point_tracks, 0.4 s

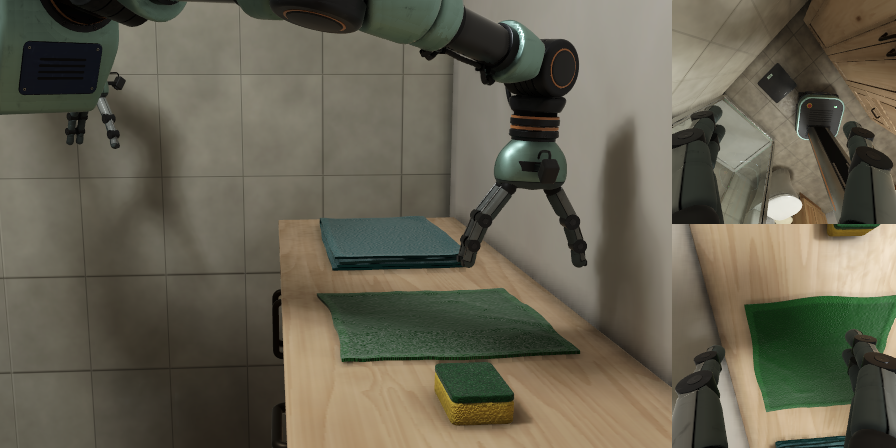R 239 39 1006, -4 98 19, -99 -2 -11, 126, tips 0 -75 146, 12 74 147, -12 74 147. L -508 -177 1654, 0 98 18, 76 12 -64, 126, tips 0 75 145, 12 -74 147, -12 -74 147. Camera 348, 0 -98 -19
0: (530.3, 160.0, 0.983)
1: (577.0, 254.7, 1.014)
2: (466.0, 252.6, 0.998)
3: (0.000, -0.075, 0.146)
4: (0.012, 0.074, 0.147)
5: (-0.012, 0.074, 0.147)
10: (89.8, 80.4, 1.632)
11: (113.2, 140.4, 1.607)
12: (73.9, 136.8, 1.700)
13: (0.000, 0.075, 0.145)
14: (0.012, -0.074, 0.147)
15: (-0.012, -0.074, 0.147)

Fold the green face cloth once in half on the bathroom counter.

0: (532.3, 164.0, 0.978)
1: (578.4, 259.3, 1.009)
2: (467.7, 257.2, 0.991)
10: (89.7, 80.4, 1.632)
11: (113.2, 140.4, 1.607)
12: (73.9, 136.8, 1.701)
